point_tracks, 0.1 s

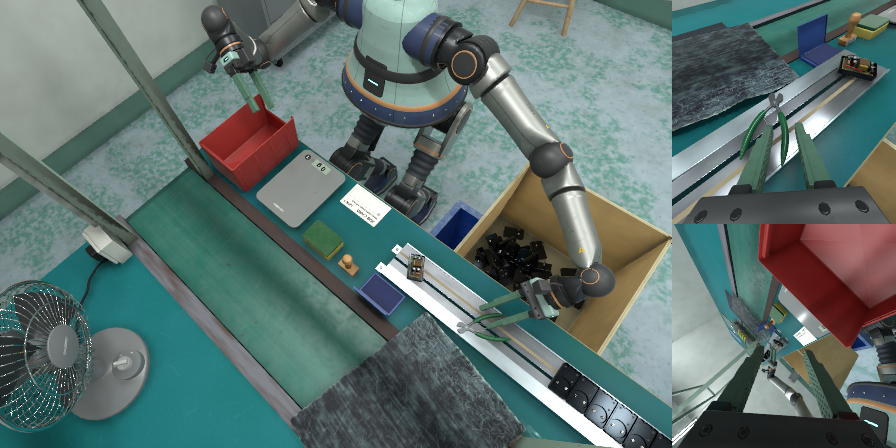R -188 -302 999, 47 87 16, 41 -38 83, 58. L 352 212 902, -69 45 57, -20 -87 44, 31. Camera 964, -9 -44 -89
0: (237.0, 60.6, 0.979)
1: (252.3, 106.5, 0.967)
2: (269.5, 102.7, 1.031)
10: (539.5, 297.4, 0.834)
11: (483.9, 304.3, 0.913)
12: (492.2, 326.1, 0.891)

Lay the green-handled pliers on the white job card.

0: (237.0, 60.6, 0.979)
1: (252.2, 106.5, 0.966)
2: (269.4, 102.7, 1.031)
10: (539.5, 297.5, 0.834)
11: (486.3, 310.8, 0.907)
12: (489.6, 319.4, 0.898)
